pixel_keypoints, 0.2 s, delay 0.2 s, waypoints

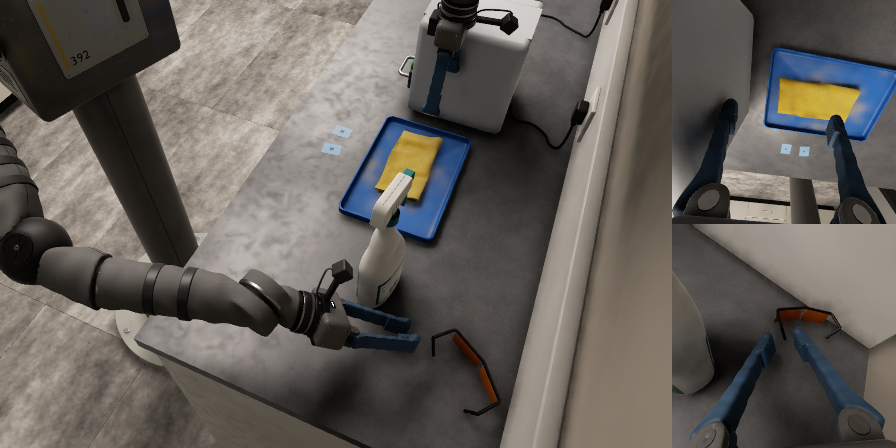R 112 179 860, 90 26 35, 22 43 -88, 27. L 211 -274 1059, -1 59 81, -39 74 -54, 124. Camera 859, 1 -59 -81

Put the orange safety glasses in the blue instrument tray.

R506640505568649504577676504 L615215500592329497614262501
